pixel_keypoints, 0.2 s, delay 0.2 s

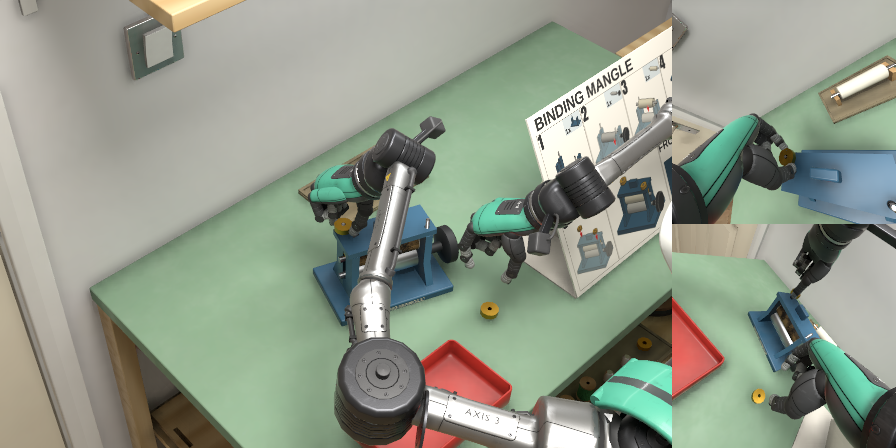R 222 64 1427, -1 72 70, -86 -36 36, 26, tips 15 18 125, 16 75 126, 6 44 74, -10 40 66, -21 39 59. L 12 -1 1446, 0 71 70, 80 43 -43, 11, tips 15 -29 124, 15 -65 125, 7 -45 63, -10 -43 56, -22 -42 50. Base. Camera 1967, 1 -71 -70

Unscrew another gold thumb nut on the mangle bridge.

R660475500t500500500i500500500m500500500r500500499l500500500 L508405500514497504500496496t501490497i502510498m500500500r500500500l500500500 B500500500
